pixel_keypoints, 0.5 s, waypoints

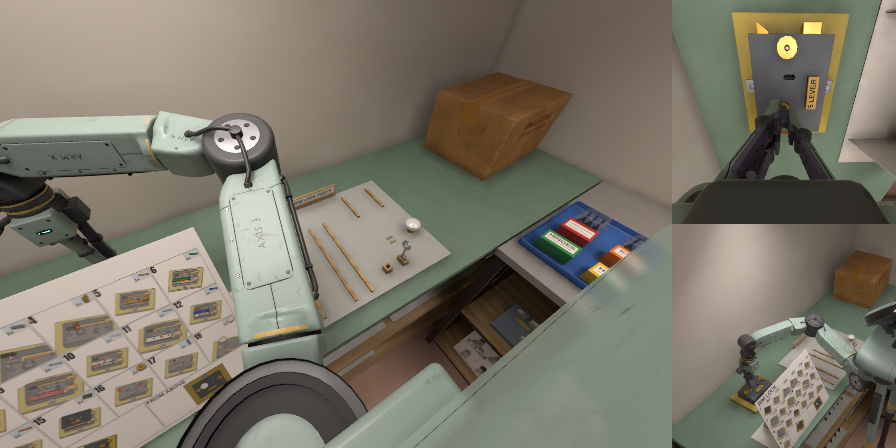R -494 68 506, 0 68 74, 51 63 -58, 7. Base. Head -30 48. Camera 535, 0 -67 -74

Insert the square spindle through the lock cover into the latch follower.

R221494522269547515268557523 B500500500
